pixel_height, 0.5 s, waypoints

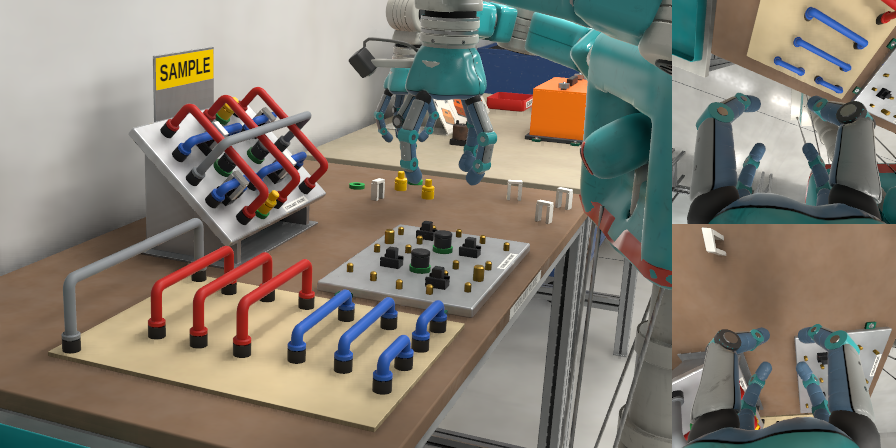R 133 324 1717, 0 100 -1, 26 -1 -97, 46, tips 0 -30 123, 29 0 123, 0 29 123, -30 0 123. L 118 223 1018, 0 100 1, -71 0 71, 70, tips 0 42 123, 41 0 123, 0 -42 123, -41 0 123. Base. Camera 477, 1 27 96, 100 -3 0

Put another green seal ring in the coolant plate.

R395136143500500500501t500500500i499500500m500499500r501500500 L440165253500500500499t500499500i501500500m500499500r499500500 B499500500
